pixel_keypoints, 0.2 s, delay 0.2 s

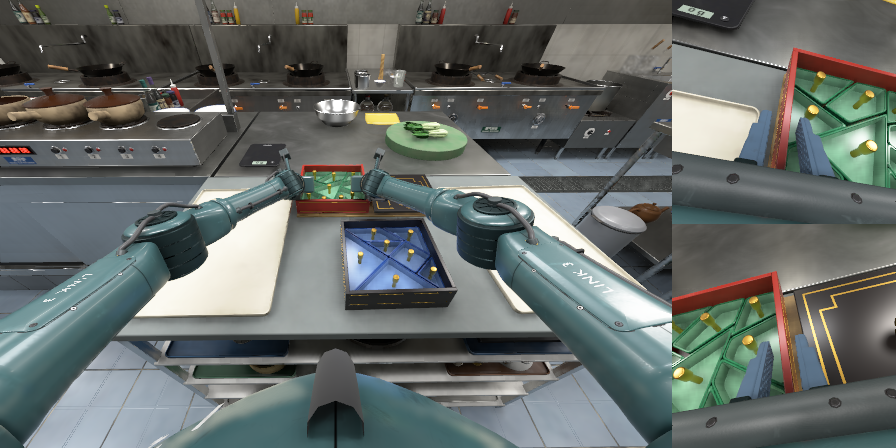R 98 -134 791, -2 -17 98, 100 0 2, 25. L -121 -133 790, -1 -17 98, 100 -1 1, 28. Base. Head 0 42. Camera 1309, 0 -74 -67

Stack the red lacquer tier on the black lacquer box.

R534440501521440501535440501 L457441501470440501456441501 B500500500
